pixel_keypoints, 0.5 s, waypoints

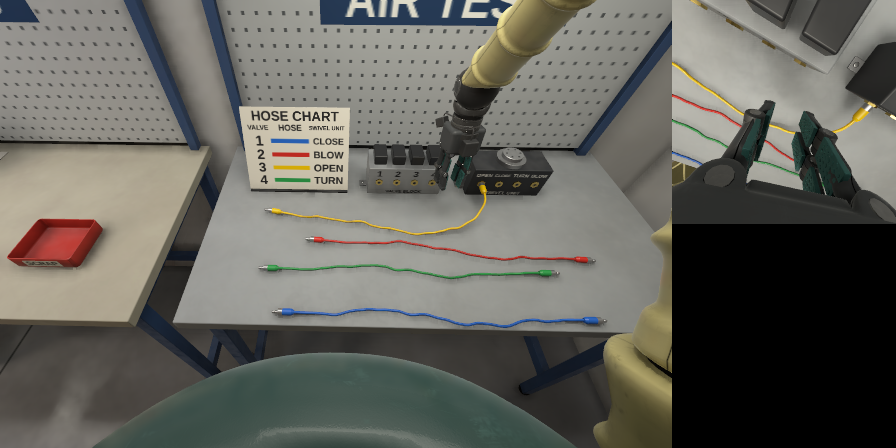R 294 -119 796, 2 71 70, 99 -13 11, 35. Base. Camera 1523, 0 -63 -77

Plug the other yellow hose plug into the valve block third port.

R545372484533440479547426502 B500500500
